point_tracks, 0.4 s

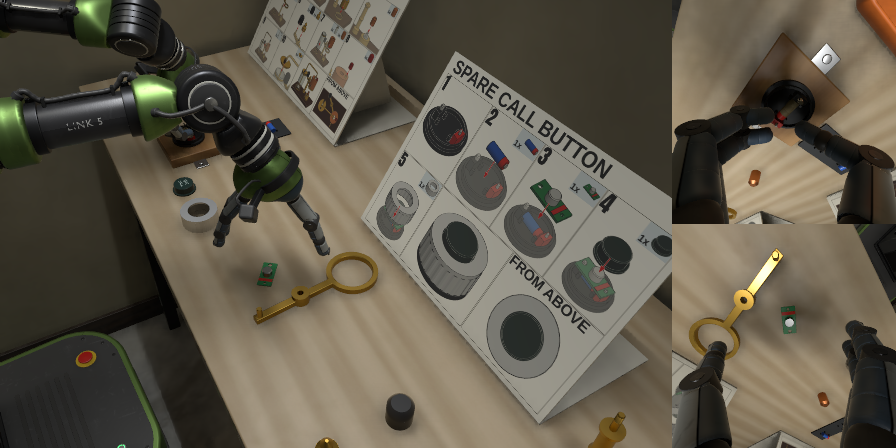R -92 22 869, -3 73 69, -99 -13 9, 126, tips 0 -75 146, 12 74 147, -12 74 147. L -267 -171 1121, 4 78 63, 44 -58 69, 20, tips 0 19 129, 12 -18 131, -12 -18 131. Base. Camera 683, 0 -73 -68
0: (266.9, 172.5, 0.786)
1: (321.0, 245.3, 0.862)
2: (220.8, 231.7, 0.875)
3: (0.000, -0.075, 0.146)
4: (0.012, 0.074, 0.147)
5: (-0.012, 0.074, 0.147)
10: (176.5, 69.3, 1.046)
11: (196.4, 125.2, 1.135)
12: (183.1, 135.5, 1.107)
13: (0.000, 0.019, 0.129)
14: (0.012, -0.018, 0.131)
15: (-0.012, -0.018, 0.131)
base: (0.000, 0.000, 0.000)

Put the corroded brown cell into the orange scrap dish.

0: (266.9, 172.6, 0.786)
1: (321.0, 245.4, 0.862)
2: (220.8, 231.7, 0.875)
10: (177.2, 72.6, 1.050)
11: (197.0, 128.0, 1.139)
12: (183.8, 138.4, 1.111)
13: (0.000, 0.020, 0.129)
